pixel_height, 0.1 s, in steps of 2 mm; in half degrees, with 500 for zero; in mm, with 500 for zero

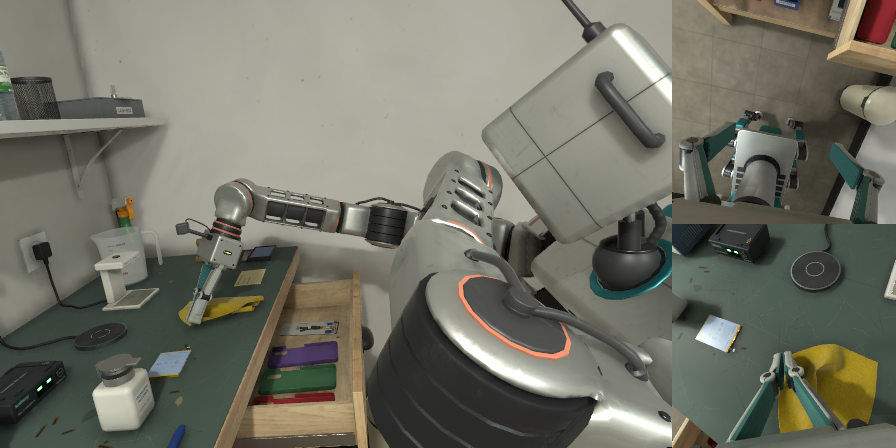R -338 381 822, -41 86 -31, -56 3 82, 2. L 162 369 532, 5 100 0, 4 0 100, 144. Camera 1266, -2 25 97, 100 10 0

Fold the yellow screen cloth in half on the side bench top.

R192300454486517501503 L473368449500500500500
